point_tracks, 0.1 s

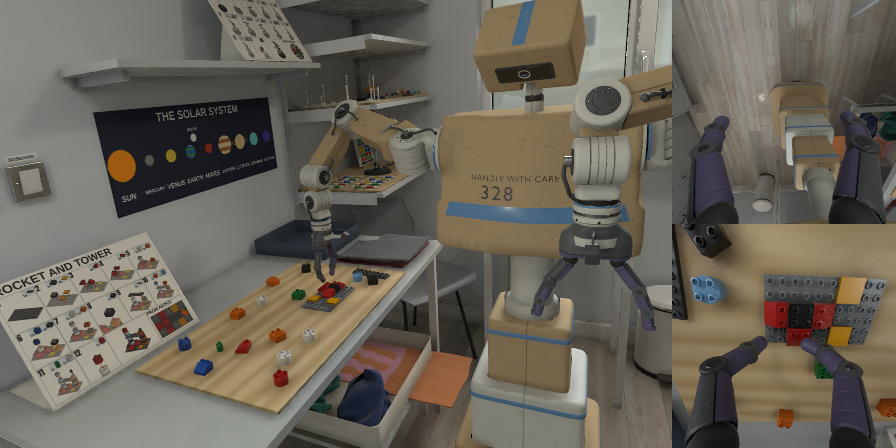R -27 156 1409, 11 96 24, -47 26 -84, 39, tips 0 -28 146, 0 28 147. L 387 137 694, 10 96 27, -87 -5 48, 126, tips 0 75 146, 0 -74 147. Base. Camera 591, -10 -96 -27
0: (321.7, 236.2, 1.381)
1: (330.9, 270.1, 1.434)
2: (321.6, 276.9, 1.384)
3: (0.000, -0.028, 0.146)
4: (0.000, 0.028, 0.147)
10: (593.8, 238.4, 0.661)
11: (537.3, 306.7, 0.729)
12: (647.4, 320.2, 0.659)
13: (0.000, 0.075, 0.146)
14: (0.000, -0.074, 0.147)
base: (0.000, 0.000, 0.000)

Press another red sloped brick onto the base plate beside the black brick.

0: (322.4, 237.3, 1.388)
1: (331.5, 270.9, 1.442)
2: (322.4, 277.6, 1.392)
4: (0.000, 0.027, 0.147)
10: (593.5, 238.6, 0.661)
11: (537.0, 306.8, 0.729)
12: (647.1, 320.4, 0.658)
